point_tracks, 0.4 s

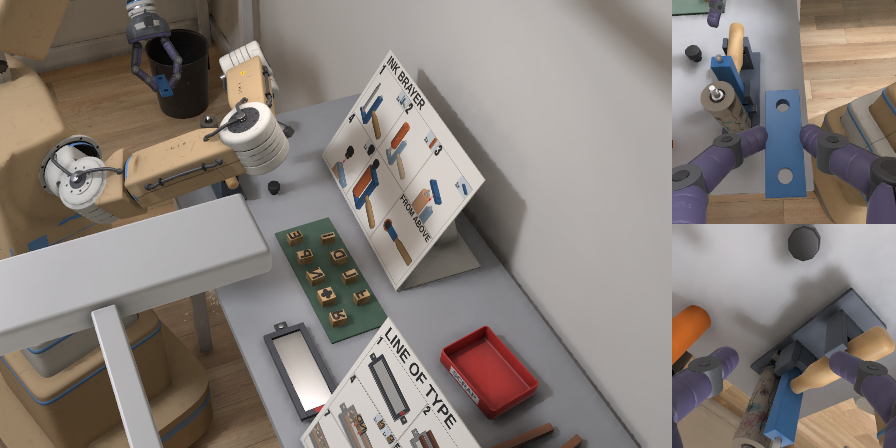R -184 -162 1702, -16 42 89, -44 78 -45, 60, tips 0 -38 146, 0 38 147. L -373 -302 1723, 26 96 9, -92 27 -29, 17, tips 0 17 145, 0 -17 146. Base. Camera 1266, 4 -67 -74
0: (252.2, 116.5, 1.595)
1: (257.3, 133.2, 1.720)
2: (239.1, 160.9, 1.684)
3: (0.000, -0.038, 0.146)
4: (0.000, 0.038, 0.147)
10: (146.1, 27.9, 1.712)
11: (153.3, 84.7, 1.717)
12: (170.2, 80.8, 1.728)
13: (0.000, 0.017, 0.145)
14: (0.000, -0.017, 0.146)
base: (0.000, 0.000, 0.000)

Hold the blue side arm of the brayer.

0: (243.4, 116.1, 1.584)
1: (250.2, 127.0, 1.710)
2: (223.5, 150.5, 1.683)
3: (0.000, -0.039, 0.146)
4: (0.000, 0.039, 0.146)
10: (144.0, 27.0, 1.714)
11: (154.0, 83.1, 1.721)
12: (164.1, 80.9, 1.728)
13: (0.000, -0.009, 0.132)
14: (0.000, 0.020, 0.124)
